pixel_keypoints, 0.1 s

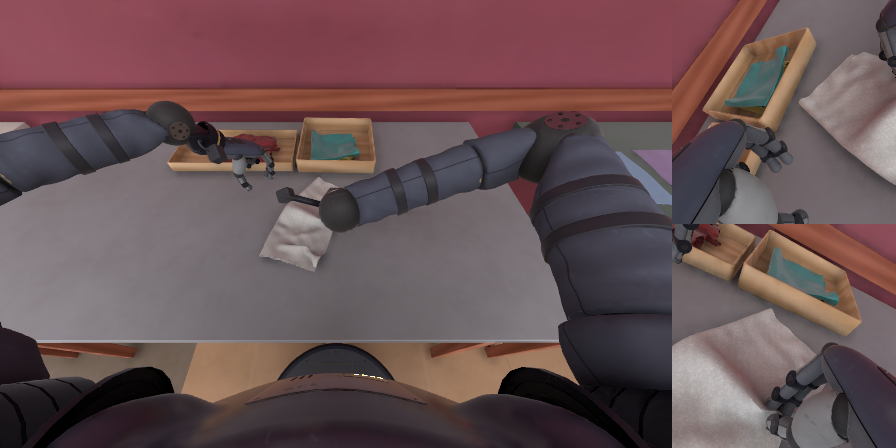R -19 -15 590, -17 50 85, 20 -82 53, 0, tips 15 35 125, 24 50 125, 6 50 125, -10 42 56, -22 42 51. L -205 -117 593, 3 59 80, -68 60 -42, 46, tips 15 -16 124, 24 -78 125, 6 -77 125, -10 -40 66, -21 -39 60. Base. Head 0 54. Camera 499, 0 -58 -81

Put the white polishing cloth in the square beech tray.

R505448491491494493493484493t502521492i497491496m499491495r499501499l500500500 L408373498415443500433425495t500500500i500500500m500501500r500501500l500500500
